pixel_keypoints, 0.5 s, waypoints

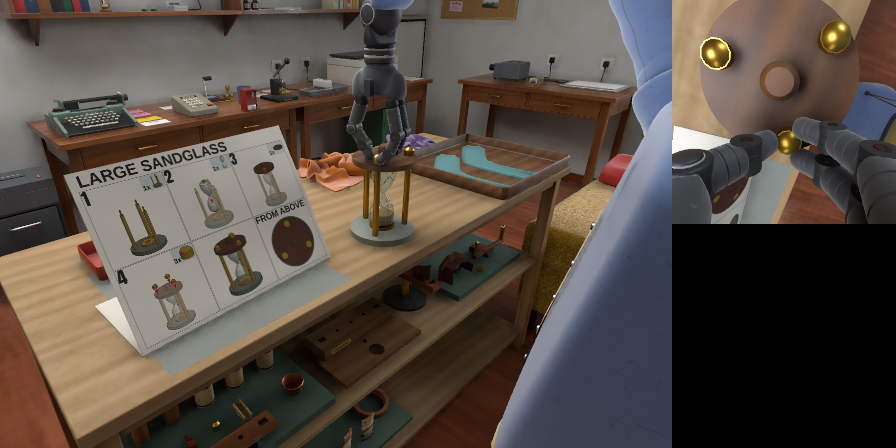R 85 -150 940, 1 90 43, 85 22 -47, 11, tips 0 -17 176, 15 17 178, -15 17 178. Base. Camera 493, -1 -90 -44

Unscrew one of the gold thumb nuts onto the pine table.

R541305497535392488544392507t500512495i500489496m500490496 B500500500
